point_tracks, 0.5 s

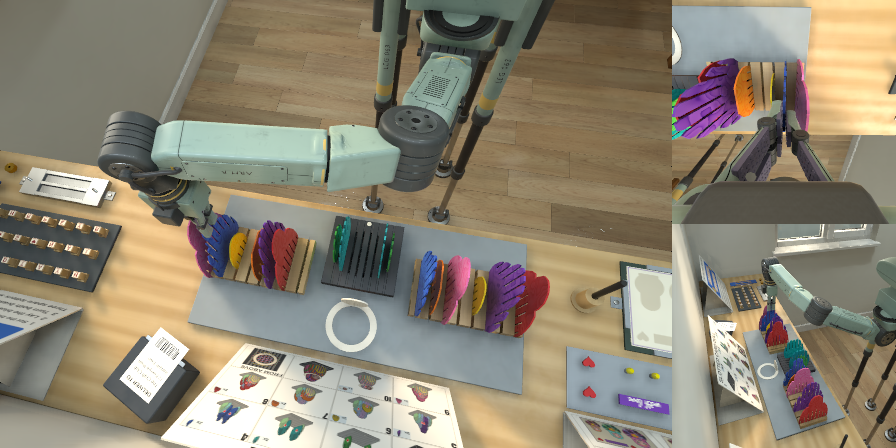R -241 -2 722, 6 38 92, -98 -16 13, 2. Camera 1650, -6 -38 -92
0: (175.3, 192.2, 0.611)
1: (209.3, 222.8, 0.720)
2: (198.0, 220.9, 0.723)

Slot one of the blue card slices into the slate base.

0: (165.0, 170.4, 0.574)
1: (202.0, 206.1, 0.683)
2: (191.2, 204.3, 0.686)
